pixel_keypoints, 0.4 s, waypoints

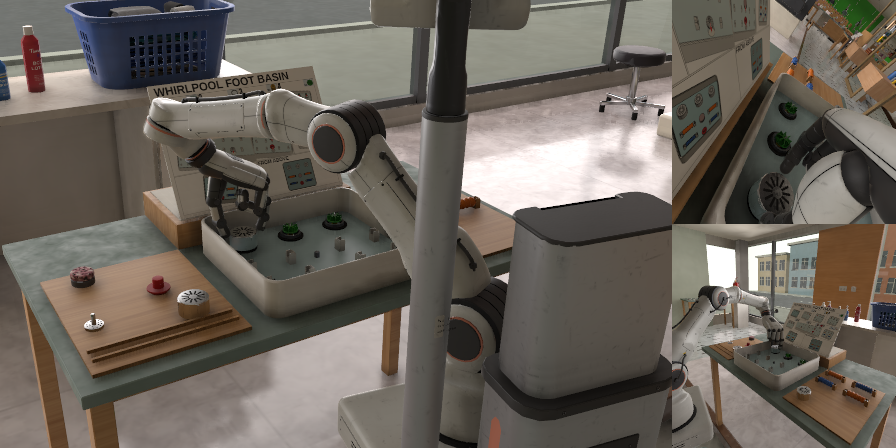R -197 4 1630, 2 90 43, 90 -20 38, 37, tips 21 27 177, 22 105 178, 9 64 89, -15 61 79, -31 59 73. Base. Camera 754, 2 -91 -42

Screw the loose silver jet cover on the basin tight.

R404418496398505488414487506t500497500i500504500m500497514r500497511l501497507 B500500500
